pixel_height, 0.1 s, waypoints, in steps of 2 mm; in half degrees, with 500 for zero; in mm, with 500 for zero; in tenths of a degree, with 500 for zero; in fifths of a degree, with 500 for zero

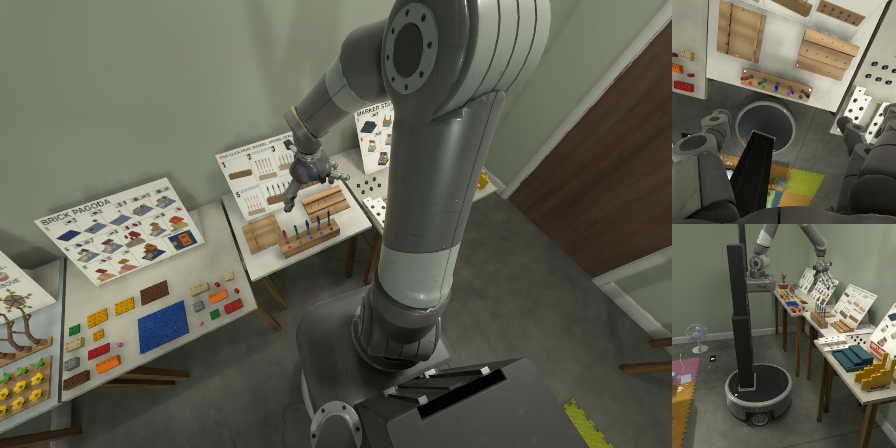R -81 641 517, -6 99 9, 77 -1 64, 148, tips 0 -86 176, 30 124 157, 0 86 178, -30 125 157. Base. Head -20 58. Camera 1746, 0 85 53, 100 0 0

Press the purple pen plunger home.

R310191559500500500504t500494500i500500500m500504499r500500500 B501500500 E502500
